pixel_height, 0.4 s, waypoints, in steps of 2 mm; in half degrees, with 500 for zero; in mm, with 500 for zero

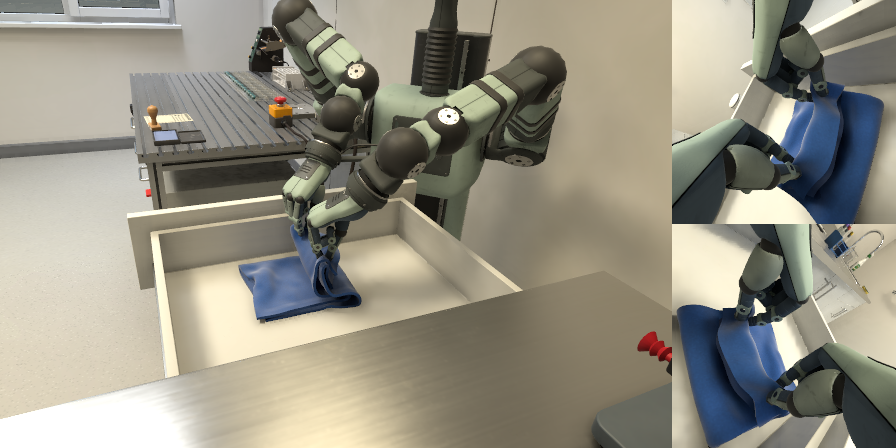R -37 373 712, 0 100 0, -65 0 -76, 0, tips 12 37 104, 13 51 105, 5 38 53, -8 36 47. L 3 372 626, 0 100 1, 100 0 -9, 0, tips 12 -38 104, 13 -52 105, 5 -38 53, -8 -36 47. Camera 1221, 2 45 89, 100 -4 0

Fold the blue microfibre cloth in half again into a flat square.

R294240413500500500501t506536476i508464477m500500500r500499501 L318267413501500500501t506463476i508537477m500500500r500501501
